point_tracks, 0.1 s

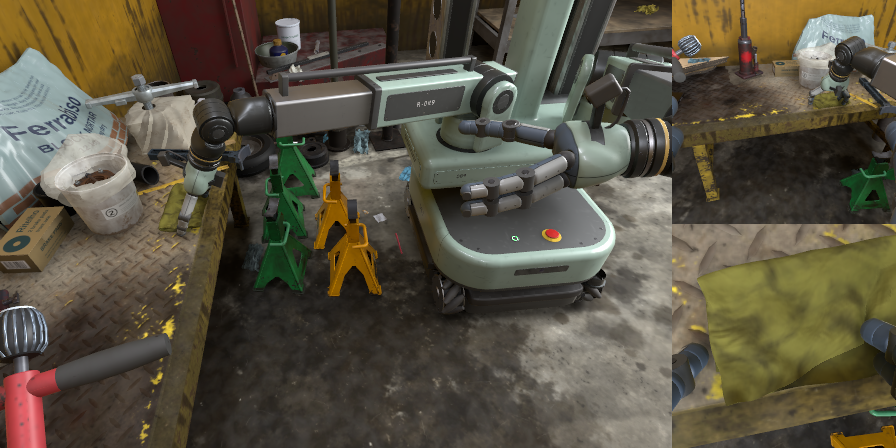R -315 -29 868, -41 62 67, 7 -71 70, 102, tips 0 -58 145, 12 56 147, -12 66 146. L 158 -74 460, -96 2 29, 20 -67 71, 126, tips 0 75 145, 12 -74 147, -12 -74 147. Camera 1024, -4 -73 -68
0: (199.9, 170.4, 0.788)
1: (180.3, 229.9, 0.826)
2: (198.3, 191.5, 0.911)
3: (0.000, -0.058, 0.145)
4: (0.012, 0.056, 0.147)
5: (-0.012, 0.066, 0.146)
10: (591.4, 150.7, 0.425)
11: (469.7, 126.9, 0.512)
12: (475.1, 198.5, 0.408)
13: (0.000, 0.075, 0.145)
14: (0.012, -0.074, 0.147)
15: (-0.012, -0.074, 0.147)

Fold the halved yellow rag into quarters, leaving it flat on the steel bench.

0: (198.6, 167.8, 0.782)
1: (179.2, 227.7, 0.821)
2: (197.2, 189.0, 0.905)
3: (0.000, -0.057, 0.146)
